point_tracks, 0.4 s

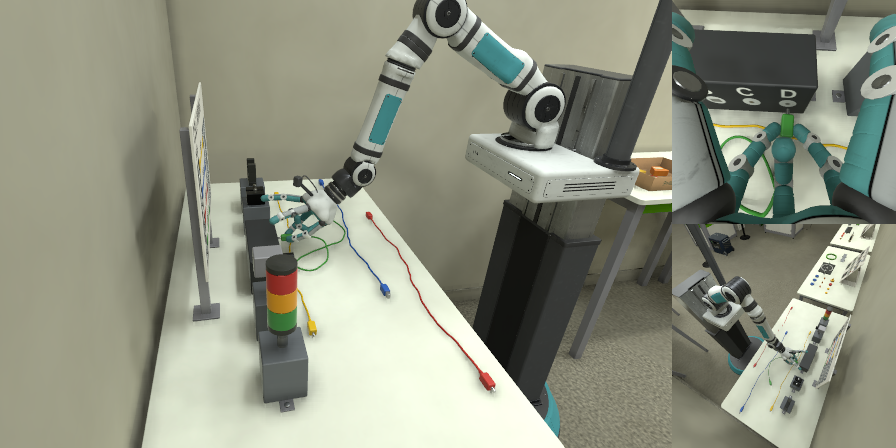R -124 28 1120, -74 67 10, 32 21 92, 90, tips 0 -119 127, 112 -36 129, 11 15 149, 12 -17 93, -10 -4 148. Base. Camera 597, 5 -89 -46
0: (321.6, 203.3, 1.108)
1: (279.5, 229.5, 1.070)
2: (296.9, 237.3, 1.171)
3: (0.000, -0.119, 0.127)
4: (0.112, -0.036, 0.129)
5: (0.011, 0.015, 0.149)
6: (0.012, -0.017, 0.093)
7: (-0.010, -0.004, 0.148)
base: (0.000, 0.000, 0.000)

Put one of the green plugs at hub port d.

0: (320.4, 203.8, 1.108)
1: (278.7, 230.2, 1.070)
2: (295.4, 237.8, 1.169)
3: (0.000, -0.118, 0.127)
4: (0.112, -0.036, 0.130)
5: (0.008, 0.012, 0.148)
6: (0.012, -0.017, 0.094)
7: (-0.007, -0.002, 0.146)
